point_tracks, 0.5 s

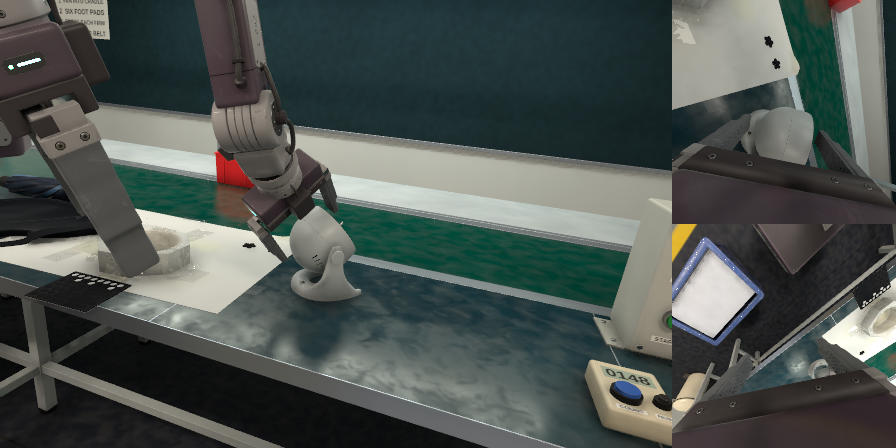R -179 -1 326, 14 79 60, -67 -38 64, 110. L -51 8 699, 18 48 86, 71 -67 22, 110. Camera 335, 9 -95 -30
0: (16.2, 66.3, 0.254)
1: (137.0, 256.7, 0.284)
2: (84.4, 193.7, 0.368)
10: (284.0, 188.6, 0.595)
11: (332.1, 202.1, 0.713)
12: (276.2, 254.2, 0.684)

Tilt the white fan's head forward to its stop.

0: (15.9, 66.4, 0.254)
1: (136.8, 256.9, 0.284)
2: (84.2, 193.8, 0.368)
10: (289.0, 198.6, 0.619)
11: (335.0, 210.0, 0.736)
12: (281.0, 260.8, 0.708)
